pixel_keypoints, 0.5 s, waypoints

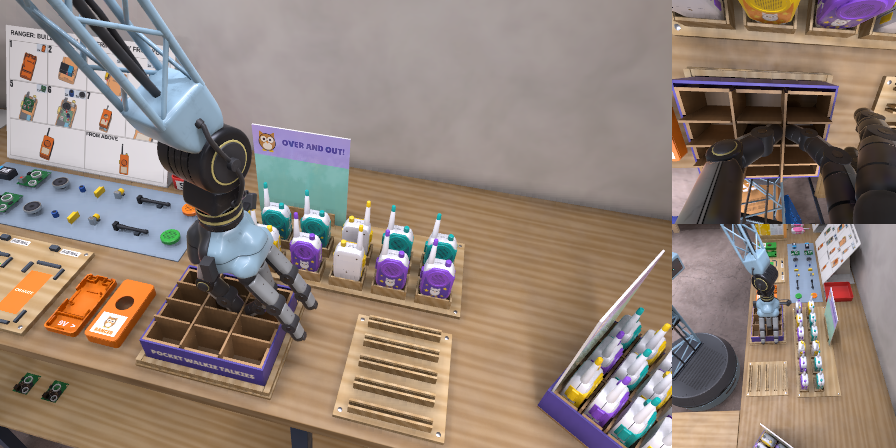R -145 126 731, 3 76 65, 97 14 -21, 0, tips 0 -13 175, 30 99 175, 0 10 178, -30 100 175. Camera 650, 3 -74 -67

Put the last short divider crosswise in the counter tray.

R394535502396615505420621498t500487500i500514491m500510499r500515491
